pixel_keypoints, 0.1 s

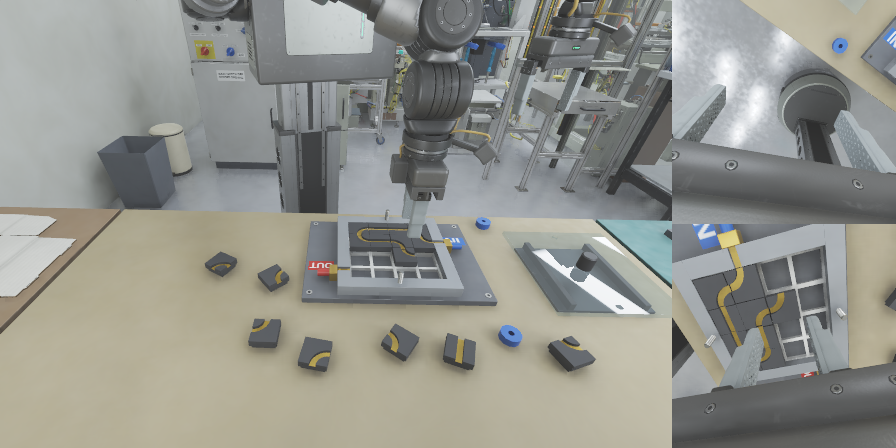R 127 -5 551, -2 82 57, -1 57 -82, 45. L 414 -237 658, -2 82 57, -94 17 -28, 110. Base. Camera 1265, 2 -82 -57

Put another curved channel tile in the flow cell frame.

R586394499571478500578511500 L729221500 B501500492
